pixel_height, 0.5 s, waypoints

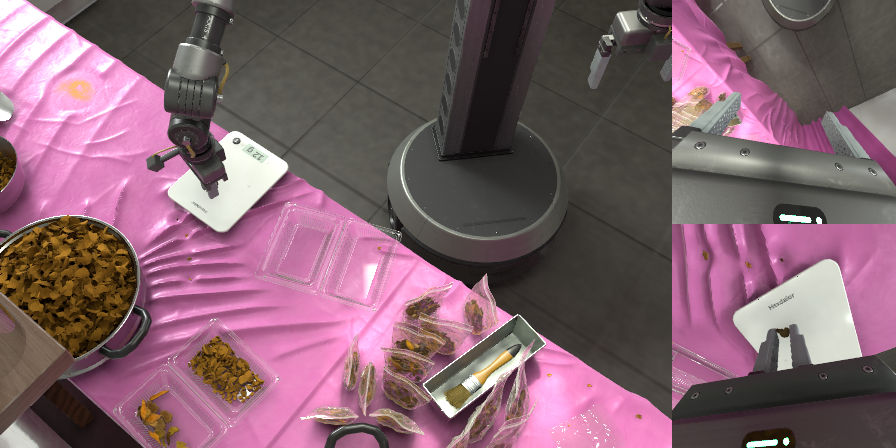R -277 1190 814, 0 100 0, -59 0 80, 16. L 459 855 795, 0 100 0, 99 0 12, 110. Camera 1255, -1 85 52, 100 2 0

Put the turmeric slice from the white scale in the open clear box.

R290221072500457500498 L630075399500500500500
